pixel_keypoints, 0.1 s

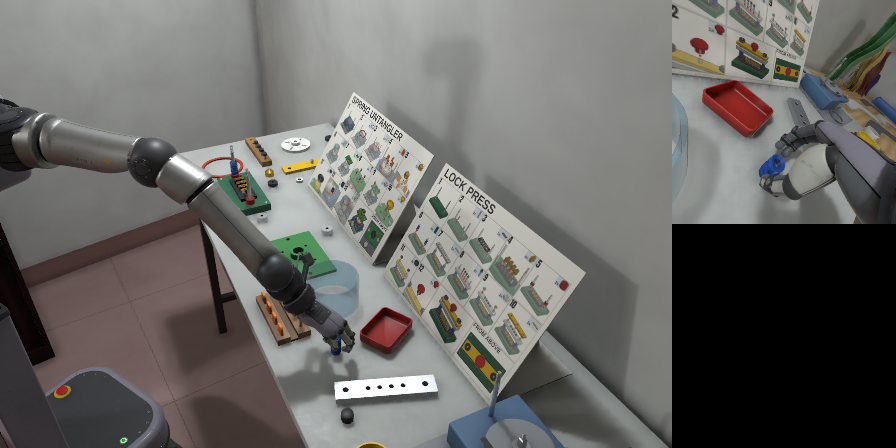R 1 230 1168, 16 68 72, 81 32 -49, 36, tips 12 15 105, 20 64 106, 5 63 105, -8 34 55. Base. Camera 887, -2 -82 -57

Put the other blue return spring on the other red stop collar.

R488620501488663502511680501t500500500i500500500m500500500r500500500 B500500500
